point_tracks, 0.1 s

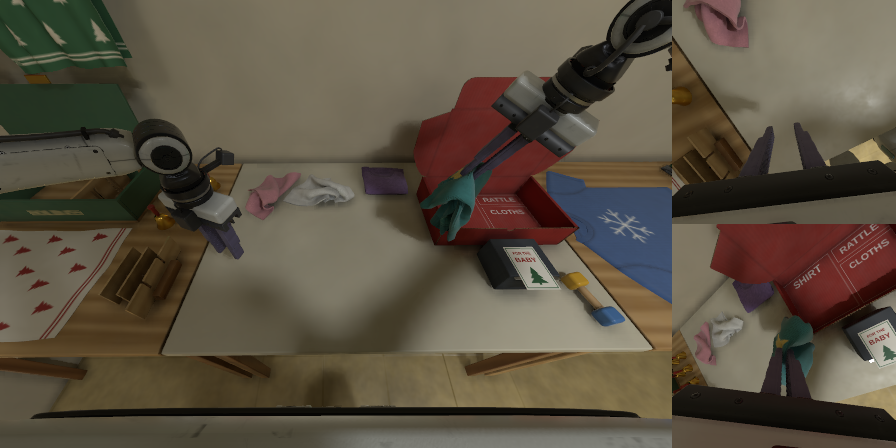R 280 -108 464, -24 42 87, 72 68 -13, 8. L -246 58 515, 0 65 76, 94 27 -23, 37. Base. Head 0 50. Camera 553, 0 -64 -77
0: (527.9, 124.0, 0.359)
1: (465.1, 166.6, 0.465)
2: (475.8, 175.2, 0.462)
10: (205.1, 212.7, 0.424)
11: (238.6, 252.0, 0.509)
12: (217.9, 244.6, 0.522)
base: (0.000, 0.000, 0.000)
head: (-0.001, 0.872)

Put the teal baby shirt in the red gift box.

0: (536.4, 122.7, 0.364)
1: (473.5, 163.0, 0.474)
2: (482.4, 171.6, 0.469)
10: (205.1, 212.9, 0.424)
11: (238.5, 252.2, 0.509)
12: (217.9, 244.8, 0.522)
head: (-0.002, 0.870)
